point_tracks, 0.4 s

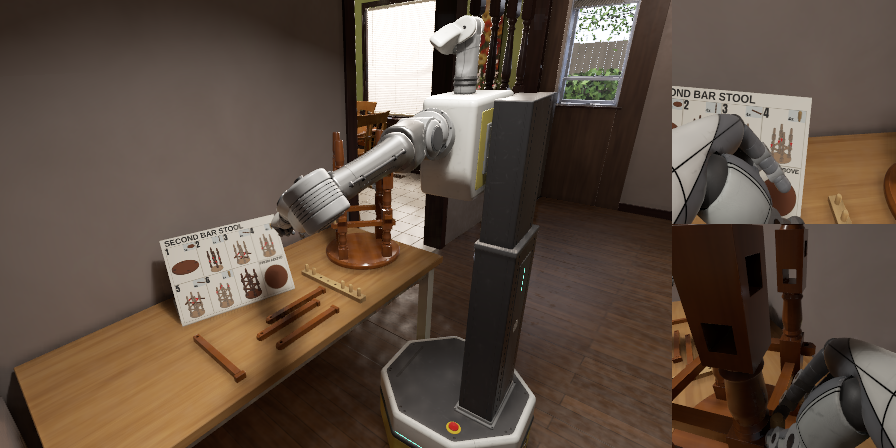R 199 -160 1787, 4 97 -22, -100 3 -2, 0, tips 17 40 133, 19 63 135, 7 48 68, -11 46 60. L -131 30 1302, 35 56 75, 83 18 -53, 13, tips 15 -30 134, 17 -72 135, 7 -47 80, -11 -43 71. Base. Camera 1411, -4 -92 -39
0: (376.7, 163.4, 1.813)
1: (380.5, 188.0, 1.787)
2: (376.1, 188.1, 1.786)
3: (0.017, 0.040, 0.133)
4: (0.019, 0.063, 0.135)
5: (0.007, 0.048, 0.068)
6: (-0.011, 0.046, 0.060)
10: (279.3, 211.0, 1.212)
11: (299.7, 233.0, 1.293)
12: (292.0, 231.0, 1.311)
13: (0.015, -0.030, 0.134)
14: (0.017, -0.072, 0.135)
15: (0.007, -0.047, 0.080)
16: (-0.011, -0.043, 0.071)
base: (0.000, 0.000, 0.000)

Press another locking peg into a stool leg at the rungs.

0: (376.6, 164.4, 1.814)
1: (380.4, 188.9, 1.788)
2: (376.0, 189.1, 1.788)
3: (0.029, 0.065, 0.122)
4: (0.022, 0.038, 0.123)
10: (279.2, 211.0, 1.213)
11: (299.7, 233.0, 1.293)
12: (291.9, 231.0, 1.311)
13: (0.015, -0.029, 0.134)
14: (0.017, -0.071, 0.135)
16: (-0.011, -0.044, 0.070)
base: (0.000, 0.000, -0.001)
